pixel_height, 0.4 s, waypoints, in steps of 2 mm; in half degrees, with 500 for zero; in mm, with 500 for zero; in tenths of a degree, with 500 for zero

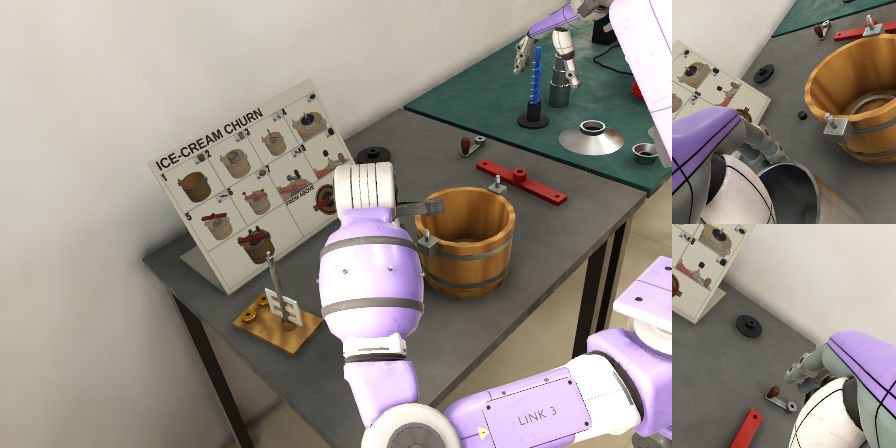R 323 481 1001, 0 100 0, -64 0 76, 96, tips 15 -12 123, 21 106 124, 4 106 125, -13 107 122. L -6 580 660, 0 100 0, 0 0 -100, 76, tips 15 -1 125, 24 -91 125, 6 -93 125, -10 -42 56. Base. Camera 1557, -9 61 79, 99 14 0

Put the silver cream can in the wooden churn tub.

R545074538 L388216520500500500485t500478500i499508500m500512499r500500500
